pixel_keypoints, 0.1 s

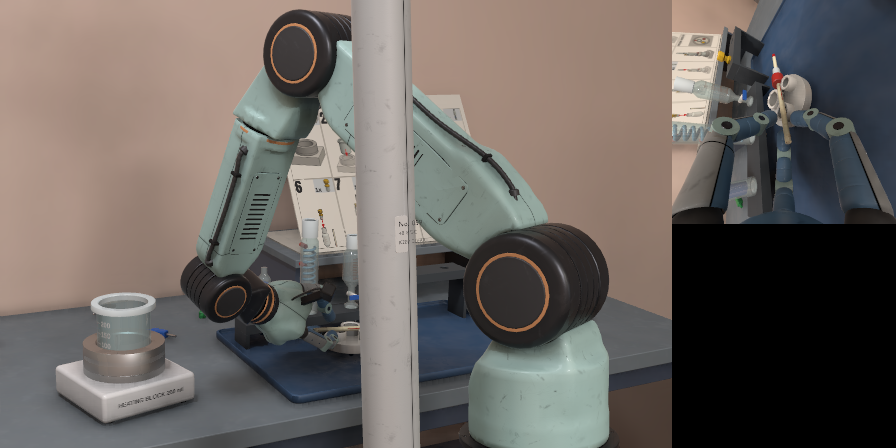R -18 159 1473, 57 30 77, -31 94 -14, 18, tips 0 -17 146, 15 9 146, -14 8 146. Base. Camera 1403, 3 -98 -21

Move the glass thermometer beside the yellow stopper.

R442628502492641502486669502t500503499i497498499m502499499 B500500500
